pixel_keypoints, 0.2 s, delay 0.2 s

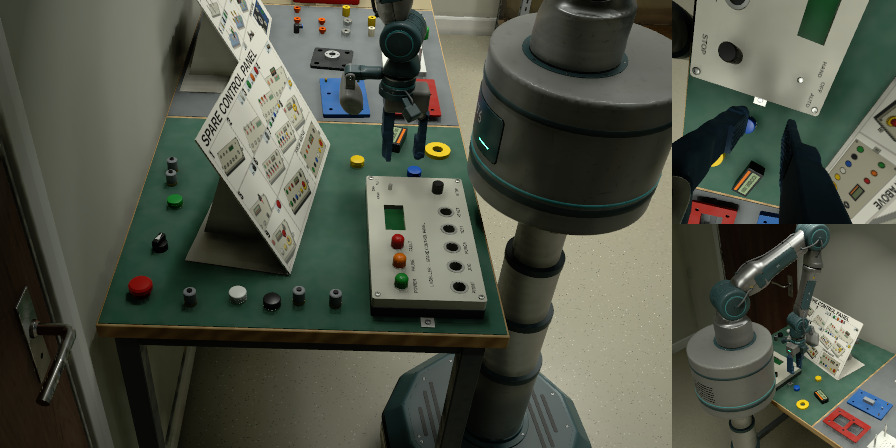R 109 -142 1465, -4 77 63, -100 -1 -5, 44. Base. Camera 911, 4 -77 -64

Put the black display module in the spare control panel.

R557281558567360552537355559 B500500500
